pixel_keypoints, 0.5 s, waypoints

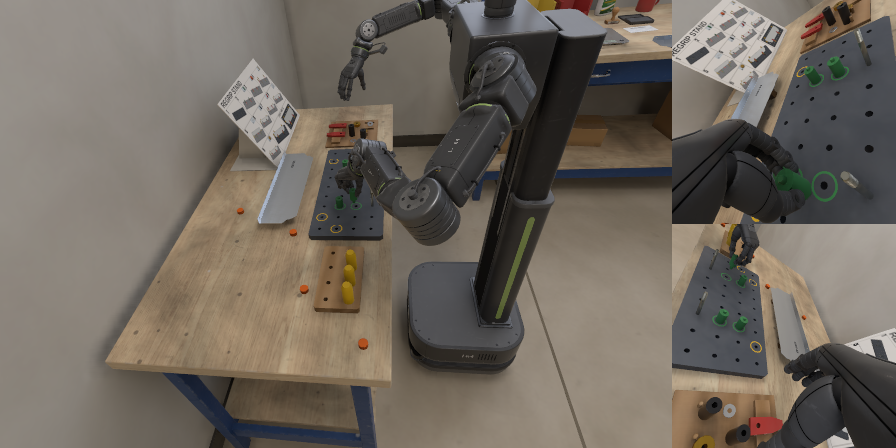R 71 -480 1323, 11 73 68, -66 56 -50, 81, tips 13 -10 103, 18 89 104, 3 90 105, -11 90 102, -24 88 86. L 51 -95 1062, 11 73 68, 62 48 -62, 15, tips 13 -25 104, 20 -51 106, 5 -54 105, -8 -36 47, -18 -35 43. Base. Camera 1593, -11 -73 -68

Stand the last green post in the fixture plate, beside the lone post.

R516252499527295500510311499t500500500i500500500l500500500 L515402522520455525515451516t502489497i499507498m500505498r500500500l501501501 B500500500
